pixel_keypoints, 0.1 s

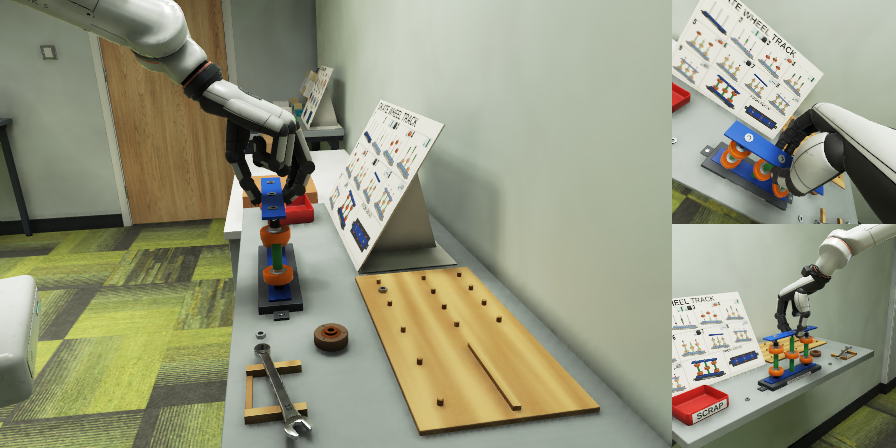R -110 -54 808, 7 94 34, 99 -11 11, 31, tips 22 42 176, 33 93 178, 9 94 178, -14 60 80, -31 59 72. Base. Camera 1192, -2 -94 -35

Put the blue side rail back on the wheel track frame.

R426348501424456502445453500t502518495i499489498m499491497r500500500l501500500 B500500500
